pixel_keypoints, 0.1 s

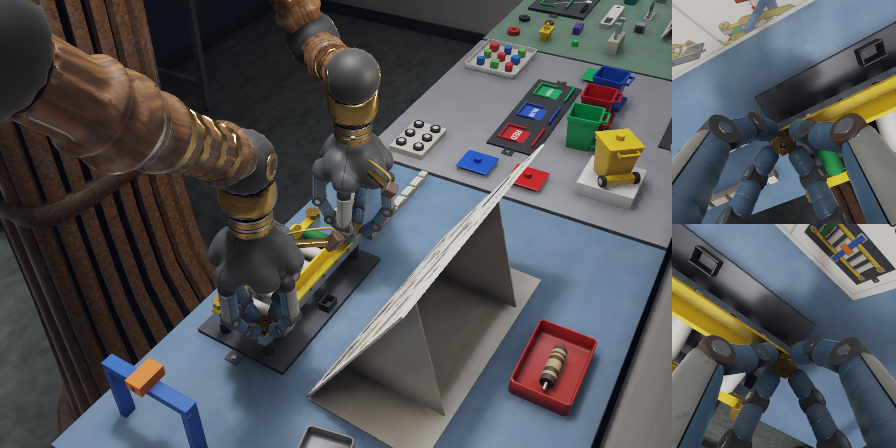R -107 142 1008, 2 77 63, -65 50 -58, 23, tips 0 -22 179, 22 0 179, 0 20 179, -20 0 180. L 30 2 1172, 2 77 63, -27 61 -74, 22, tips 0 20 179, 21 0 179, 0 -22 180, -21 0 179. Base. Camera 827, -3 -77 -63

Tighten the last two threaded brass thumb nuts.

R421553500434634494421647506t500508496i487500494m500486492r512500492 L516416500513508506519494494t500491495i485500492m500515492r514500492 B500500500
